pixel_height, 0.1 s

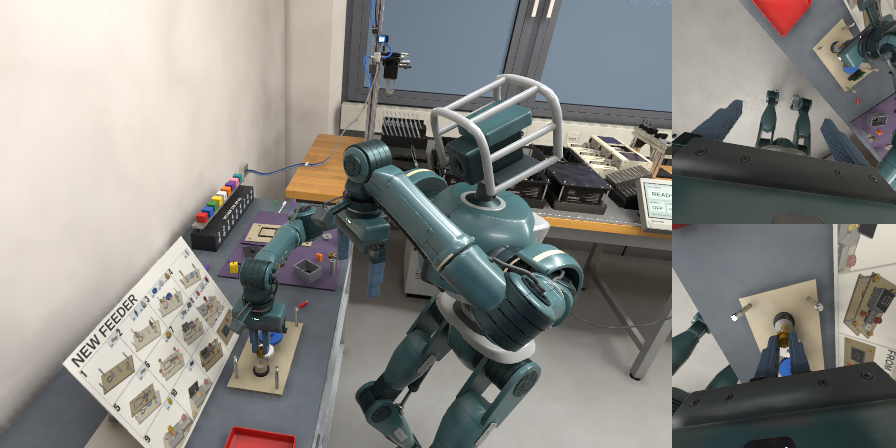R -137 739 731, 0 100 0, -99 0 14, 15. L 61 443 633, 0 100 0, -41 0 91, 110. Base. Camera 824, 3 48 88, 100 -5 0

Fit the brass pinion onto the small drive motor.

R260348080500500500485 L356270381 B500500500
